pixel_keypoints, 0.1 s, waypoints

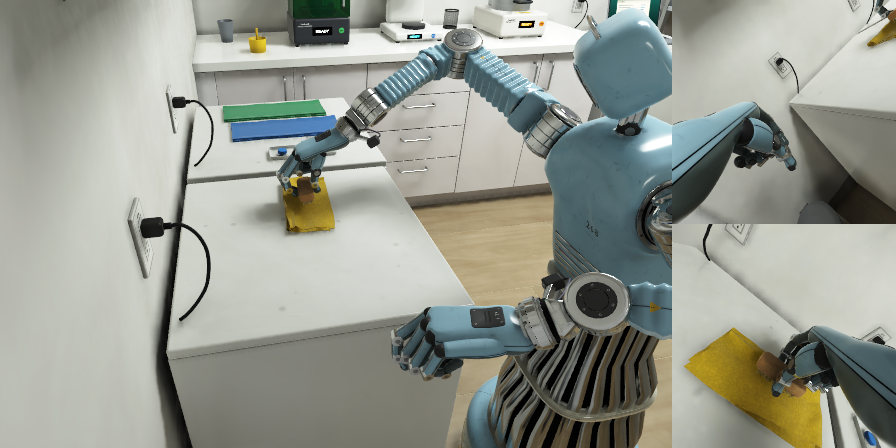R -73 -87 1153, 2 84 55, -99 11 -13, 34, tips 16 63 127, 25 114 128, 7 114 128, -9 64 58, -22 63 51. L 125 201 679, -17 82 55, 97 22 -3, 8, tips 17 -66 127, 16 -112 128, 6 -69 81, -9 -63 72, -20 -61 63. Camera 600, 0 -84 -54

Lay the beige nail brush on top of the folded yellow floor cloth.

R468388510477454509462456510t500505499i499495499m500495499r500500500l500499500 L611618498594711499578705498t499500500i500500500m499500500r500500500l501500500
